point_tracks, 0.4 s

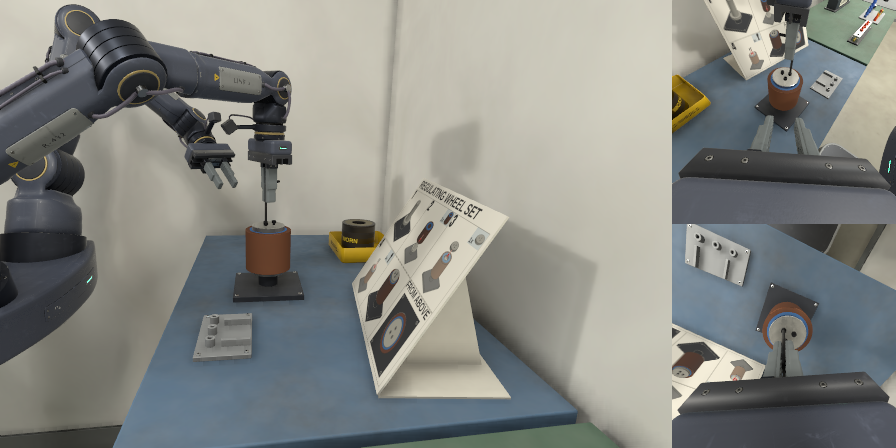R -145 -60 887, -5 97 23, -61 -21 76, 4. L -272 -103 1012, 54 75 -40, -70 13 -70, 30. Base. Camera 363, 4 -97 -23
0: (268.4, 138.9, 0.860)
1: (270.7, 196.3, 0.878)
2: (265.2, 194.5, 0.897)
10: (205.2, 148.7, 1.060)
11: (215.9, 182.1, 0.995)
12: (233.9, 180.8, 1.030)
base: (0.000, 0.000, 0.000)

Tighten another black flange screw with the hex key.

0: (268.5, 139.5, 0.854)
1: (265.7, 196.9, 0.872)
2: (269.9, 195.6, 0.891)
10: (205.1, 148.7, 1.060)
11: (215.9, 182.1, 0.995)
12: (233.8, 180.9, 1.030)
